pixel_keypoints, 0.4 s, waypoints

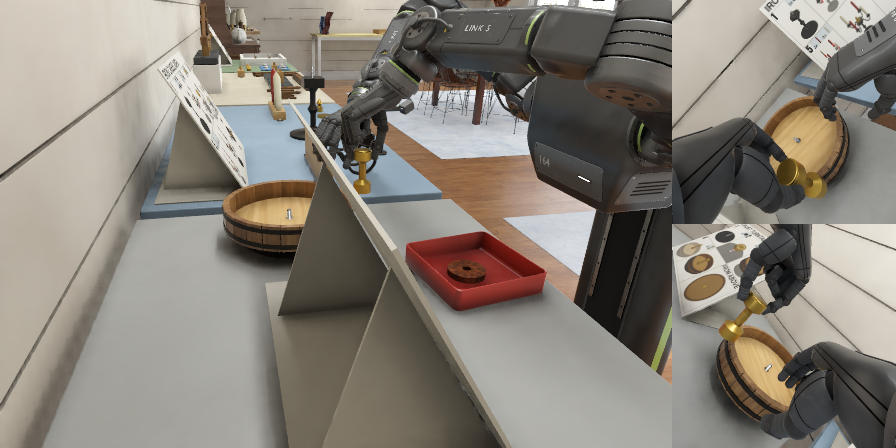R 4 -117 898, -23 96 14, -58 -2 -81, 40, tips 13 13 105, 18 65 105, 4 65 105, -10 65 102, -23 68 92. L 41 -115 783, 0 91 41, 100 0 1, 15, tips 13 -18 104, 12 -55 105, 5 -38 53, -8 -35 47, -18 -35 43. Base. Camera 366, 1 -91 -41

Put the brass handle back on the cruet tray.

R516310500511408503491402498t500500500i500500499m500500500r500500500l500500500 L467277501474389504462391496t500482496i503518494m500500500r499499500l500500500 B500500500
